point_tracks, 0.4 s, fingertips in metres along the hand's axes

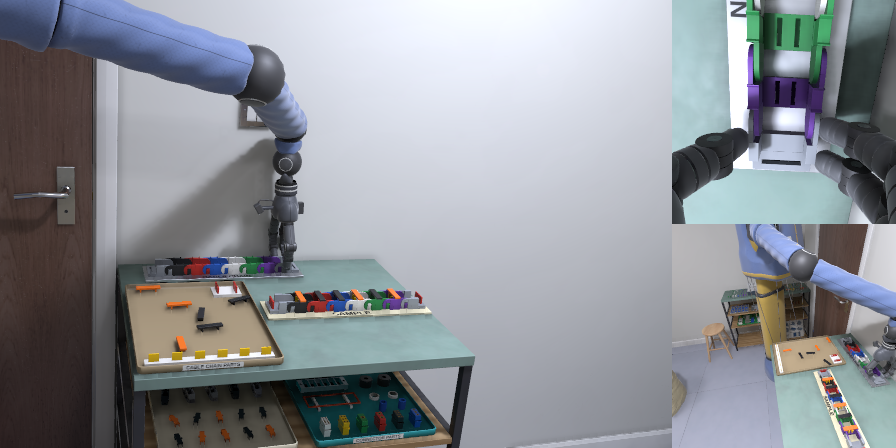R -143 89 1999, -6 95 29, -31 -30 90, 55, tips 0 -40 177, 15 37 178, -15 37 178. Base. Camera 717, 10 -95 -29
0: (284.0, 213.4, 1.964)
1: (285.7, 260.7, 1.965)
2: (278.9, 251.3, 2.033)
3 thumb: (0.000, -0.040, 0.177)
4 index: (0.015, 0.037, 0.178)
5 middle: (-0.015, 0.037, 0.178)
base: (0.000, 0.000, 0.000)

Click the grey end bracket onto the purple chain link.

0: (284.2, 213.9, 1.964)
1: (286.8, 262.3, 1.957)
2: (278.4, 250.6, 2.042)
3 thumb: (0.000, -0.049, 0.176)
4 index: (0.015, 0.047, 0.178)
5 middle: (-0.015, 0.047, 0.178)
